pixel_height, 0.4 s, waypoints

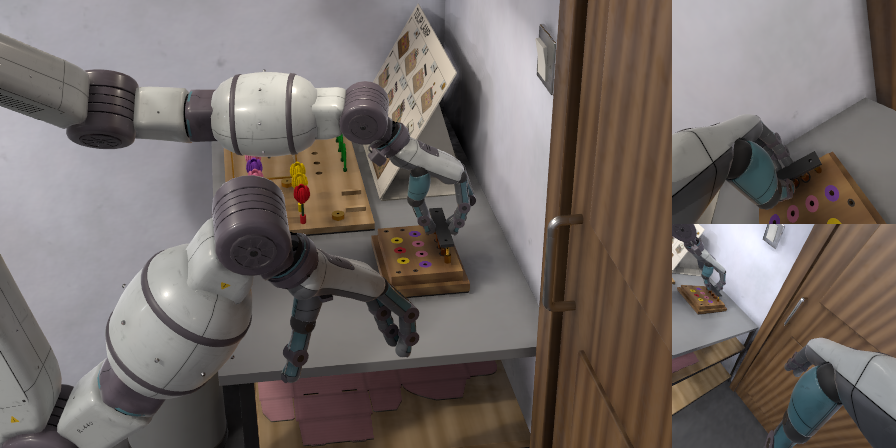R -15 811 1117, 0 100 0, 91 0 42, 119, tips 21 -13 152, 30 130 154, 6 130 155. L 153 978 1730, 6 100 0, -99 6 -14, 19, tips 21 -40 153, 34 -78 155, 9 -80 154. Base. Camera 1068, -2 49 87, 100 3 0

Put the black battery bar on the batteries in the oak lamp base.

R344352257 L440225084500496498485t502486496i499508498m500506498 B500500500
